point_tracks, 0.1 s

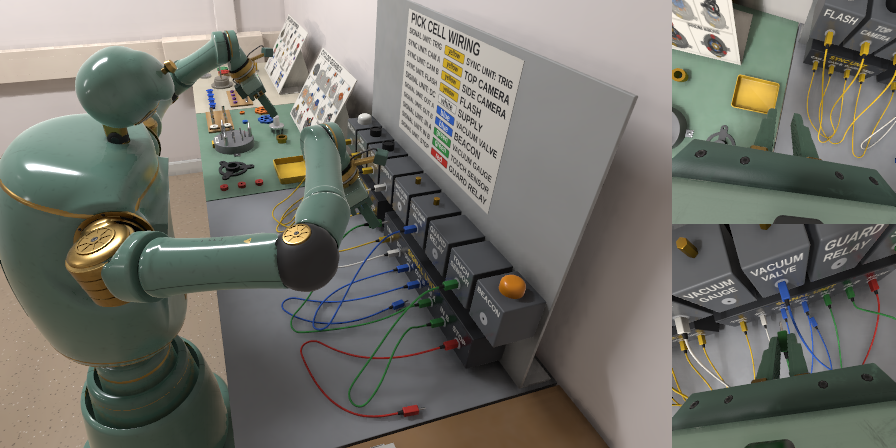R 77 -10 951, 49 65 58, 20 57 -80, 12. L -183 -322 1278, 48 62 62, 28 56 -78, 22. Camera 742, 0 -81 -58
0: (344.4, 178.3, 0.881)
1: (369.4, 214.3, 0.964)
2: (373.4, 222.7, 0.938)
10: (245.2, 74.8, 1.203)
11: (271.9, 112.4, 1.262)
12: (269.4, 107.0, 1.294)

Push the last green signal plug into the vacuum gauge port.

0: (344.3, 169.5, 0.923)
1: (368.0, 204.8, 1.005)
2: (371.0, 209.6, 0.990)
10: (245.2, 74.7, 1.203)
11: (271.9, 112.3, 1.262)
12: (269.4, 106.9, 1.294)
